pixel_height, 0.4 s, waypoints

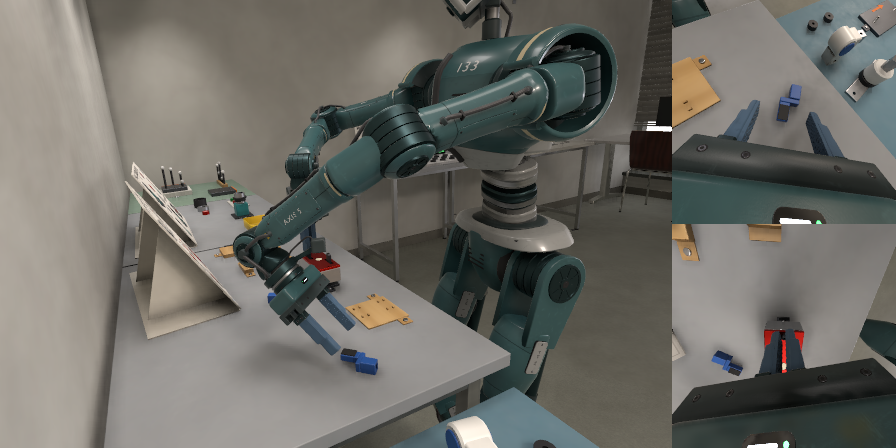R -91 340 956, 1 100 2, 75 -2 67, 7. L -18 370 590, 65 71 -26, -37 0 -93, 66. Base. Camera 421, -2 28 96, 100 7 0

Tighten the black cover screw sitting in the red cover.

R308245081501573502493 L339332051500500500500 B500500500
